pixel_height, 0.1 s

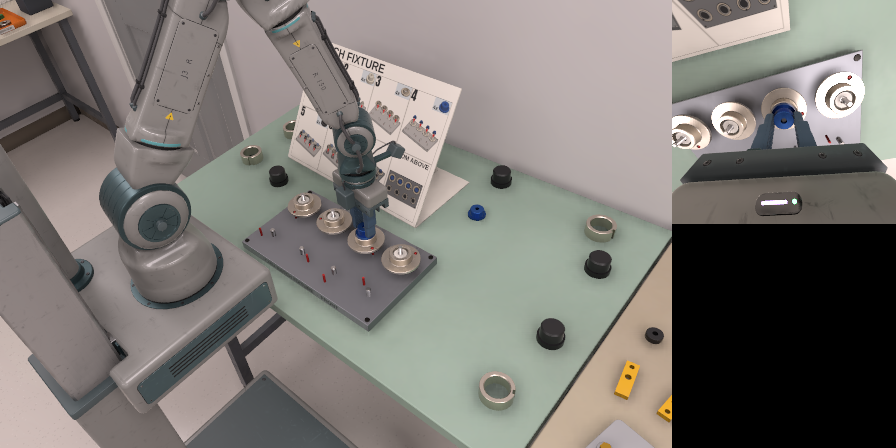R -39 776 815, -1 100 0, 60 0 -80, 28. Base. Camera 850, -8 68 73, 99 12 0

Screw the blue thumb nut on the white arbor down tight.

R364224074500558499473 B500500500
